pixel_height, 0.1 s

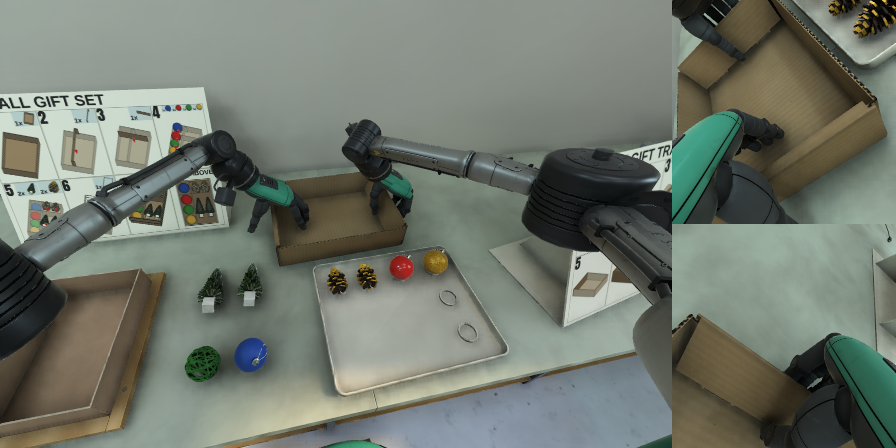R 138 461 503, -8 100 -2, 96 8 25, 23, tips 15 21 125, 21 59 126, 4 59 126, -13 57 123, -28 58 109. L -118 461 437, -9 100 0, -97 -8 -24, 96, tips 15 12 123, 21 -105 125, 4 -107 125, -12 -107 122, -28 -104 102. Base. Head -14 38. Camera 482, 2 72 70, 100 -3 0

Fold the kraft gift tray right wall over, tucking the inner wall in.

R384208020499500502477t504538486i499481491m501491495r501494497l500498500 L275230007496501506491t500500500i500499500m502518503r500500500l500500500 B500500500
